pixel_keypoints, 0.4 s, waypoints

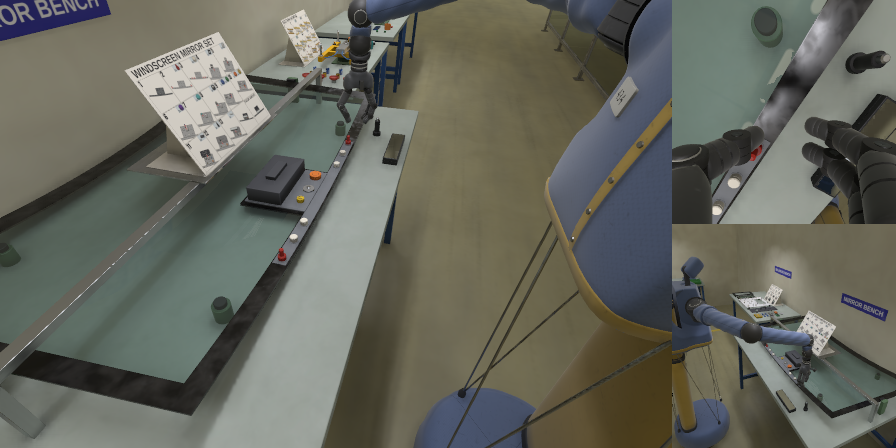R 80 -413 1415, -1 77 63, 98 -12 17, 42, tips 0 -33 176, 15 32 178, -15 31 178. Base. Camera 701, 0 -78 -63

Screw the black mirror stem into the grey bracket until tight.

R543286573535331569546328571t500500500i500500499 B500500500
